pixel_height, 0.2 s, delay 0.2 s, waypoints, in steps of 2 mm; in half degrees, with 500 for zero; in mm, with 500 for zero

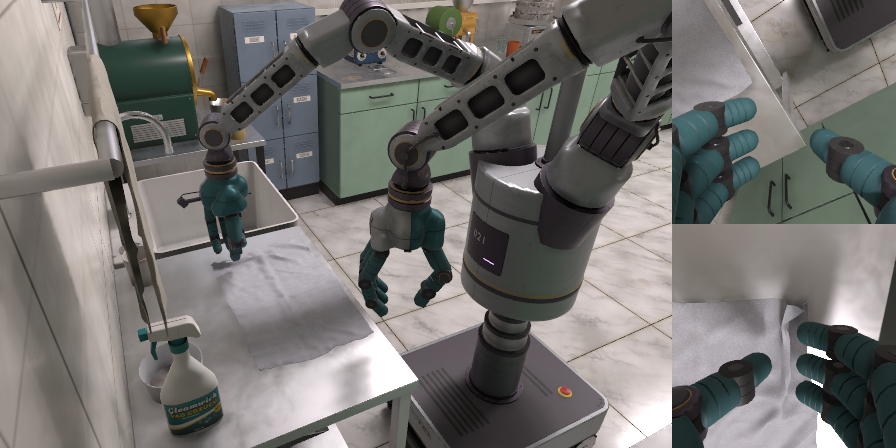R -301 768 1143, 0 100 2, -43 -2 90, 26, tips 0 -28 232, 37 26 235, 0 26 234, -37 26 234. L 140 679 819, 0 100 0, 100 0 -9, 56, tips 0 43 231, 37 -41 235, 0 -41 234, -37 -41 235. Camera 1695, 0 52 86, 100 0 0

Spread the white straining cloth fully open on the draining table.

R231248461500499500501t500500500i500501500m500500500r500500500 L401294508t500500500i500500500m500500500r500500500
